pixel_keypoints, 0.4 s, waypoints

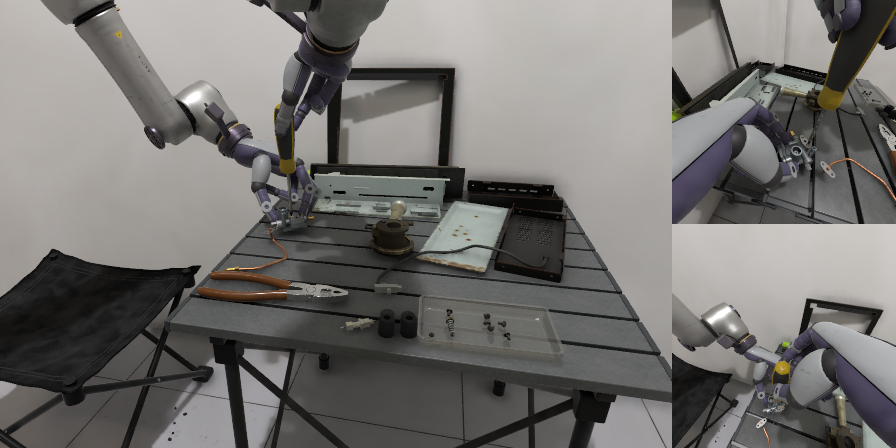R -72 -147 660, -45 72 53, 23 -49 84, 19, tips 15 33 136, 24 69 138, 6 68 137, -11 28 71. L -80 -15 769, 19 95 -23, -95 13 -28, 30, tips 17 -29 136, 24 -73 137, 6 -78 137, -11 -28 70. Camera 320, -1 -91 -40

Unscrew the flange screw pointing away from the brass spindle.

R487229531450352511449344493t500524492i499488496m500487494r500500500 L440392501441492503461487497t495480494i501504499m499517493r500500500
